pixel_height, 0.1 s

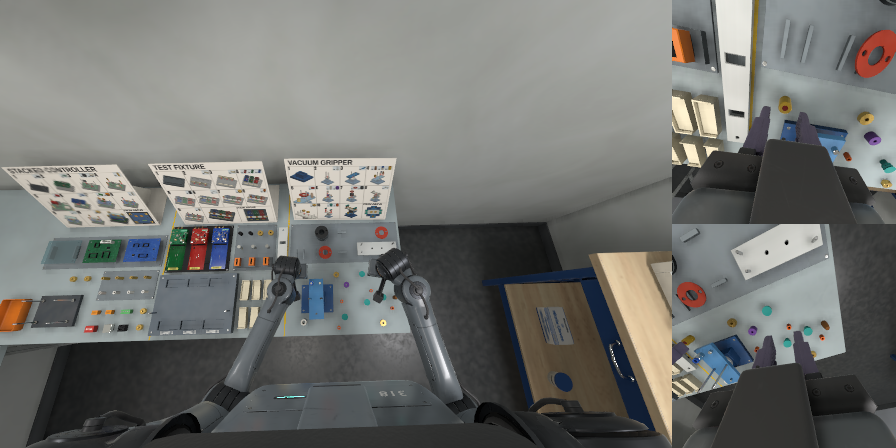R 150 804 84, 0 100 0, 99 0 -16, 28. L -152 917 90, 0 100 0, 100 0 3, 39. Base. Camera 981, 0 95 31, 100 0 0

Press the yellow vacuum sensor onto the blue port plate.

R387271168500485500500 L298274051500500500498 B500500500
